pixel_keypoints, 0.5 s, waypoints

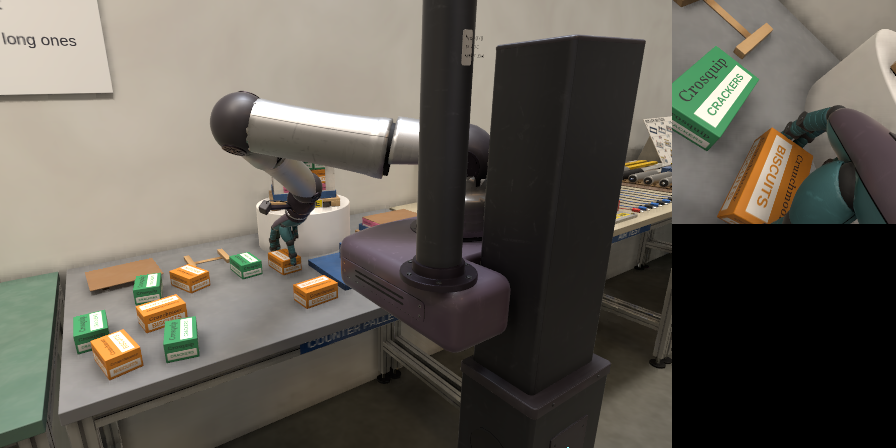R -142 87 1161, 3 96 29, -57 -22 79, 82, tips 15 -2 125, 24 95 126, 7 96 125, -10 41 58, -21 40 53. Base. Camera 1275, -3 -96 -29

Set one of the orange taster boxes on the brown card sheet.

R444454484455524490439512480t500511502i500494501m500494500r500500499l500501498 B500500500
